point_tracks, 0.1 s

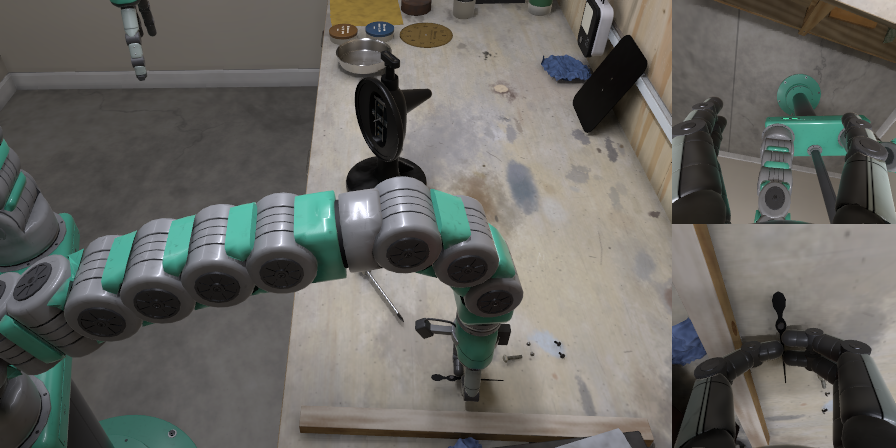R 198 236 932, 3 72 69, 10 -69 71, 0, tips 0 -10 129, 12 6 131, -12 6 130. L -326 -296 1028, 4 72 69, 18 68 -71, 126, tips 0 75 145, 12 -74 147, -12 -74 147. Camera 845, -4 -72 -69
0: (474.6, 330.6, 0.849)
1: (465.2, 383.3, 0.925)
2: (464.5, 371.8, 0.939)
3: (0.000, -0.010, 0.129)
4: (0.012, 0.006, 0.131)
5: (-0.012, 0.006, 0.130)
10: (121.8, -23.7, 0.945)
11: (139.5, 69.1, 0.976)
12: (143.6, 28.1, 1.081)
13: (0.000, 0.075, 0.145)
14: (0.012, -0.074, 0.147)
15: (-0.012, -0.074, 0.147)

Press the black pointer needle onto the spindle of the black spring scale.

0: (474.6, 329.0, 0.846)
1: (465.1, 382.0, 0.922)
2: (464.3, 370.6, 0.936)
3: (0.000, -0.007, 0.128)
4: (0.012, 0.003, 0.129)
5: (-0.012, 0.005, 0.129)
